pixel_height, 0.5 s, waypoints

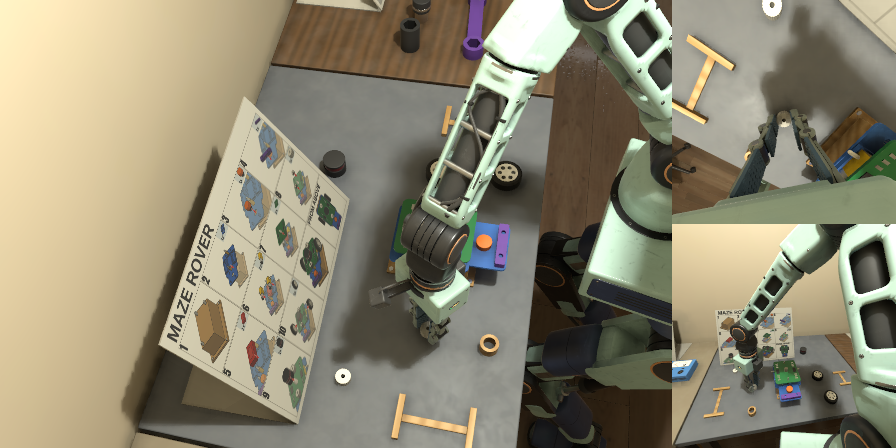R 57 1103 481, -1 100 0, -60 0 80, 24. Base. Camera 1140, -7 85 52, 100 8 0

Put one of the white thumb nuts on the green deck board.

R431294127500434499497 B500500500
